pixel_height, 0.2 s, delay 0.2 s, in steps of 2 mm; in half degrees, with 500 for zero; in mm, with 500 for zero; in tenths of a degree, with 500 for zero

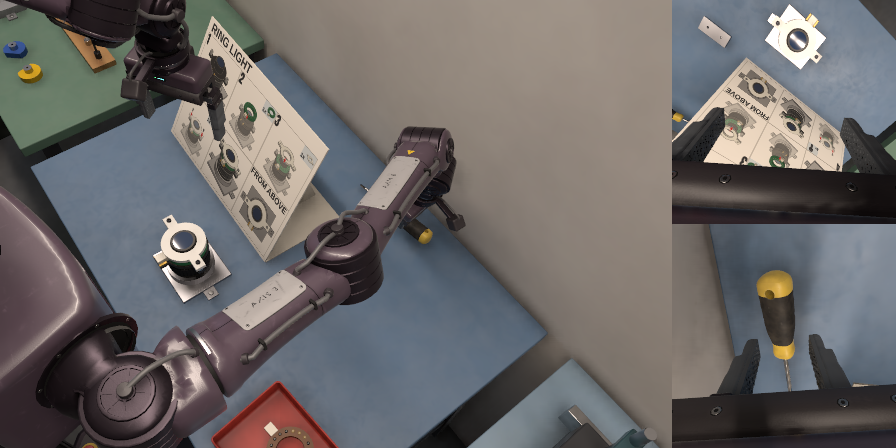R 191 999 655, -5 98 22, -73 11 -68, 46. L -208 675 606, 0 100 0, -94 0 35, 110. Base. Camera 1937, 3 85 53, 100 -4 0

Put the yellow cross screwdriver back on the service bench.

R407215494500500500540 L182119631 B500500500
